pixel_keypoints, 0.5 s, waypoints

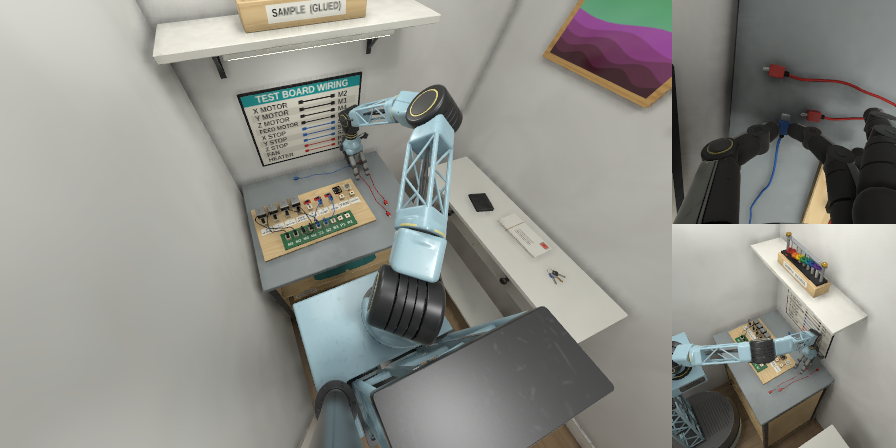R 84 -334 1233, 6 51 86, 50 73 -47, 9, tips 0 -18 175, 30 109 169, 0 14 178, -30 109 169. Base. Camera 900, 0 -54 -84

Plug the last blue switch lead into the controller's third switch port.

R516379492516405490517407496t500516494i500488506m500476488r500487507 B500500500
